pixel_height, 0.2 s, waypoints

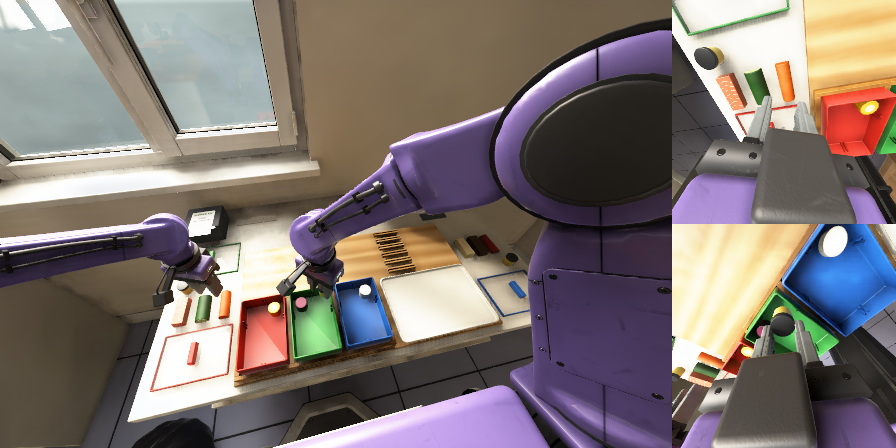R -35 511 262, 0 100 0, 86 0 -50, 31. L -322 529 270, 0 100 0, 99 0 -17, 34. Base. Camera 636, 0 73 68, 100 0 0

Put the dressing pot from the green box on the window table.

R347279138500493500494 L223292111500518499500 B500500500
